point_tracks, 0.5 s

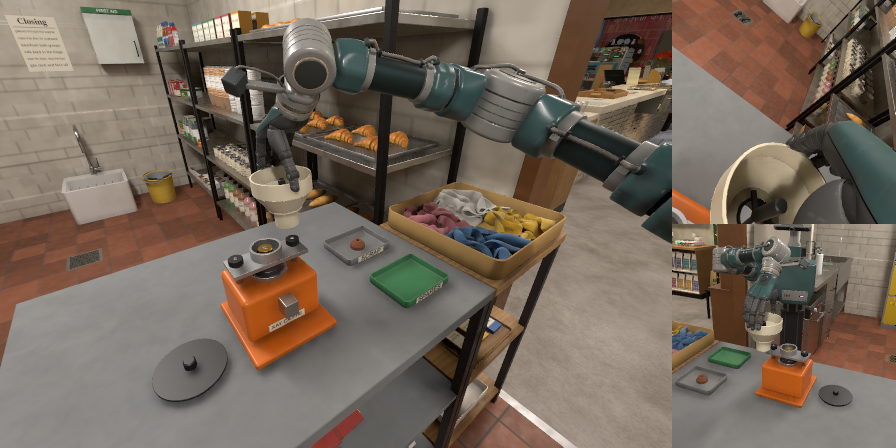R -109 -89 568, 1 88 48, -60 -38 71, 96, tips 15 -16 121, 21 109 123, 4 108 125, -12 105 122, -28 101 104. Base. Camera 467, -1 -88 -48
0: (269.6, 107.9, 0.510)
1: (292.3, 184.5, 0.527)
2: (263.5, 167.9, 0.609)
3: (0.015, -0.016, 0.121)
4: (0.021, 0.109, 0.123)
5: (0.004, 0.108, 0.125)
6: (-0.012, 0.105, 0.122)
7: (-0.028, 0.101, 0.104)
base: (0.000, 0.000, 0.000)

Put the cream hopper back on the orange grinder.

0: (239.7, 102.9, 0.434)
1: (267.2, 192.5, 0.451)
2: (238.5, 172.5, 0.532)
3: (0.013, -0.003, 0.123)
4: (0.020, 0.095, 0.127)
5: (0.004, 0.100, 0.126)
6: (-0.012, 0.101, 0.123)
7: (-0.028, 0.101, 0.105)
